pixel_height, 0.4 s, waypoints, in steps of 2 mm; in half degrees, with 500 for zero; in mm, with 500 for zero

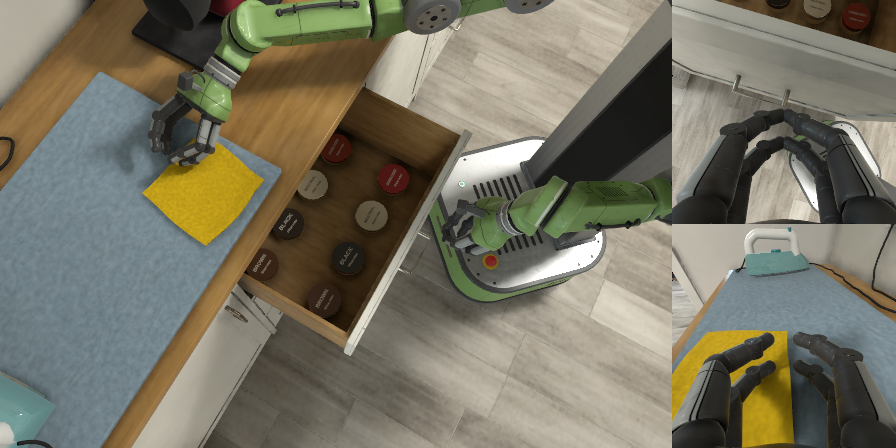R -281 846 402, -57 38 -73, -79 0 61, 20, tips 18 -18 146, 18 18 147, -18 18 146, -18 -18 146. L 242 987 299, -40 91 11, 26 0 97, 0, tips 18 4 146, 18 -5 146, -18 -5 146, -18 5 146. Camera 1760, 1 95 31, 100 -1 0

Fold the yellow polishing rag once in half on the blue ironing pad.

R173154452500500500501t500499500i500500500m500501500r500500500 L454232387t500474483i500537473m500537473r500463473
